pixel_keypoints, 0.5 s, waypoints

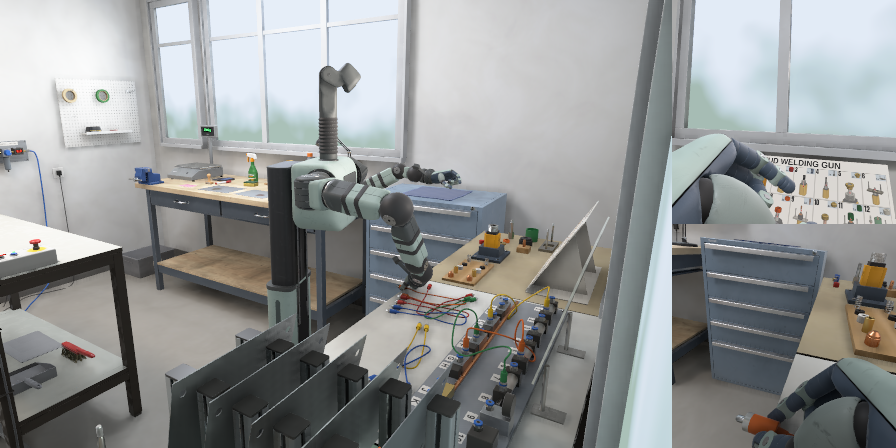R 239 221 1631, -48 59 65, 67 -23 71, 2, tips 14 30 104, 14 50 106, 6 38 53, -8 36 47. L 473 -158 1857, 30 62 -73, -88 47 3, 17, tips 13 -19 105, 13 -60 105, 6 -37 62, -8 -34 55. Base. Camera 632, -1 -97 -25

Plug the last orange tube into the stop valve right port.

R587567500566595502567594497t501517494i502481492m500500500r500500500 L603416500612444500622435500t500500500i500499500m500500500r500500500 B500500500
